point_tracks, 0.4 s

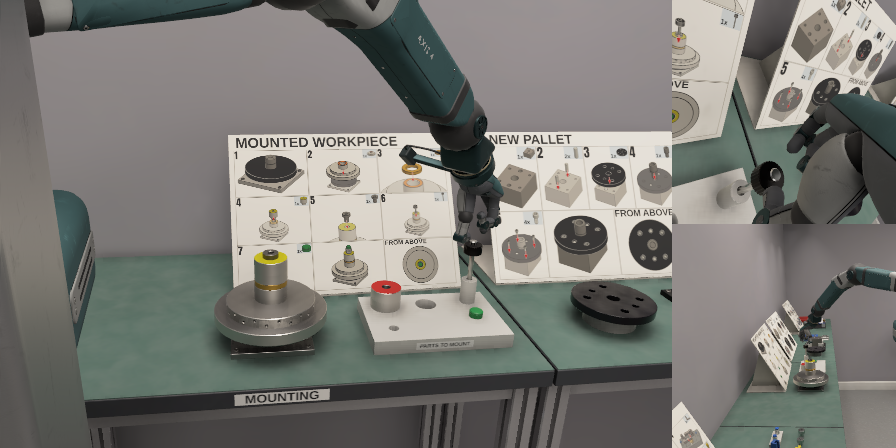R 228 26 946, -3 94 35, 69 -23 68, 24, tips 16 19 106, 16 74 107, 6 43 74. Camera 483, 3 -94 -35
0: (482.3, 167.7, 0.905)
1: (466.5, 242.0, 0.931)
2: (480.8, 235.2, 0.961)
3: (0.016, 0.019, 0.106)
4: (0.016, 0.074, 0.107)
5: (0.006, 0.043, 0.074)

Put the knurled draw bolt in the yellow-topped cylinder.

0: (480.7, 181.0, 0.912)
1: (465.0, 254.4, 0.938)
2: (479.5, 247.2, 0.969)
3: (0.017, 0.019, 0.107)
